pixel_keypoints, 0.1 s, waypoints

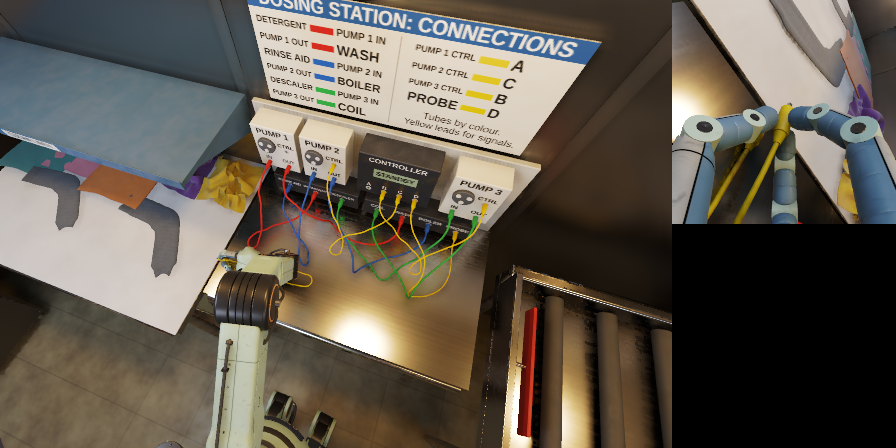R -369 117 1051, -88 -3 47, 6 -100 5, 10, tips 0 -14 145, 11 6 145, -10 7 145. Base. Camera 1909, -2 -48 -88

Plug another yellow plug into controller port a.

R417548421388549425388539425t500502499i496497498m504498498 B500500500
